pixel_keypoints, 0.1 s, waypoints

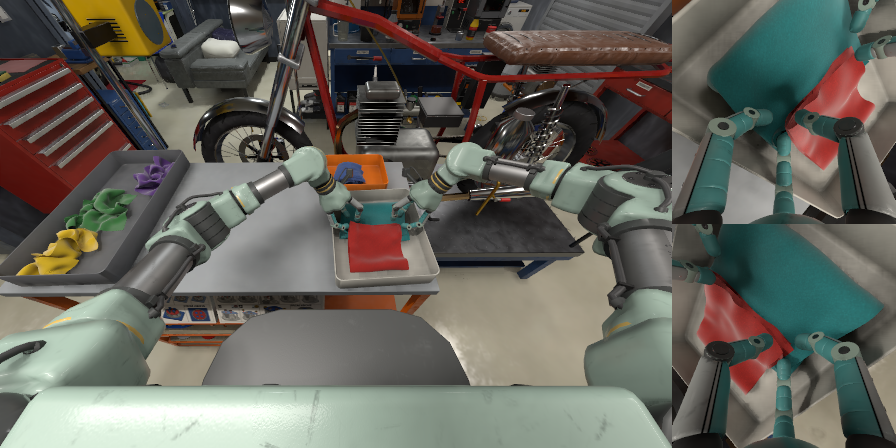R 203 -17 709, -46 57 69, 88 15 46, 30, tips 0 -23 146, 19 12 146, -20 11 146. L 43 -15 710, 46 56 69, 88 -16 -45, 30, tips 0 23 146, 20 -12 147, -20 -12 147. Base. Head 0 52. Camera 1487, 0 -61 -79

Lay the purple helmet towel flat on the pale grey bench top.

R595448479558480477570483491t500500500i501499500m500500500 L491449478521480476504484490t500501500i500501500m499499500 B500499500 E500500
